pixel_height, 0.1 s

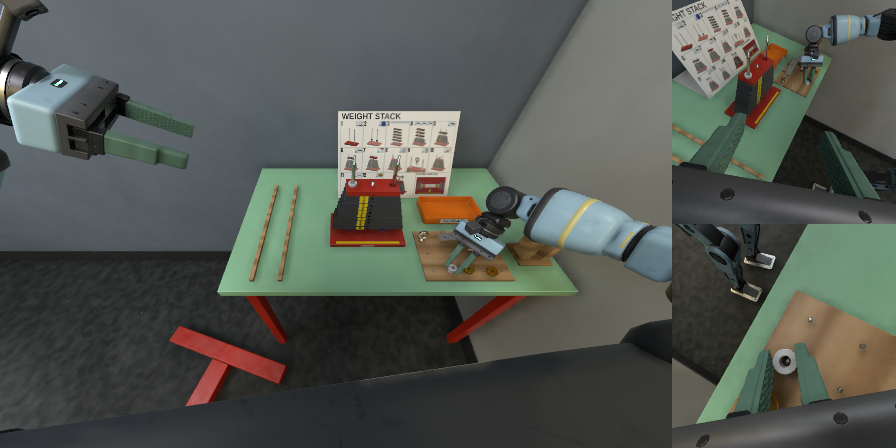R 332 551 326, -39 87 -32, -64 -1 76, 22. L -212 155 285, 80 54 27, 31 1 -95, 74. Base. Head -7 49. Camera 587, 0 75 66, 100 0 0

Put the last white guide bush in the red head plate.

R455262054500500500478 L179141432 B500500500
